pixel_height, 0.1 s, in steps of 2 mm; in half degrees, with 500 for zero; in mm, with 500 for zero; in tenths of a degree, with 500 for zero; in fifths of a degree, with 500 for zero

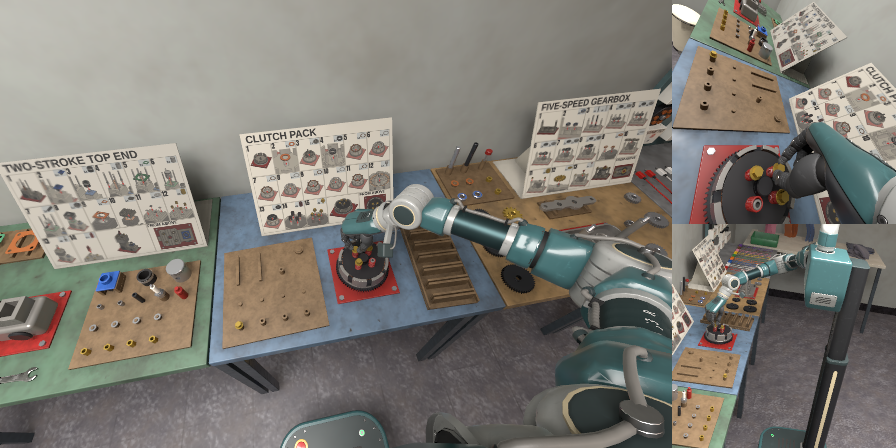R 49 626 394, 1 100 0, -92 1 40, 0, tips 15 36 124, 16 58 125, 7 44 70, -9 40 61, -21 39 56. Base. Head -11 53. Camera 1527, 0 80 60, 100 0 0

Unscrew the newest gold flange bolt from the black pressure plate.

R355246451500459500499t501512497i502488496m500500497r499500497l500500498 B500500500
